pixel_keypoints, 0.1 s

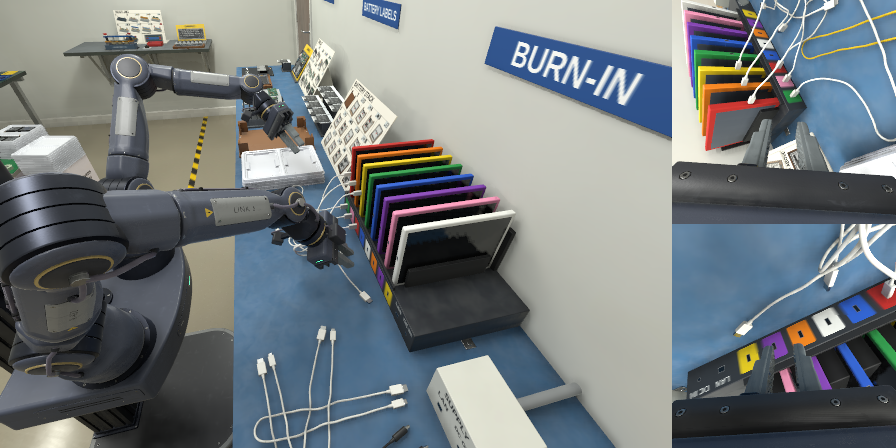R 27 78 709, 56 48 67, 0 -82 58, 20. L -118 -239 941, 63 77 -1, -47 40 79, 26. Base. Camera 607, 1 -77 -64

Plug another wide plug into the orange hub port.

R480513511511564501511542504 L436337500 B500500500
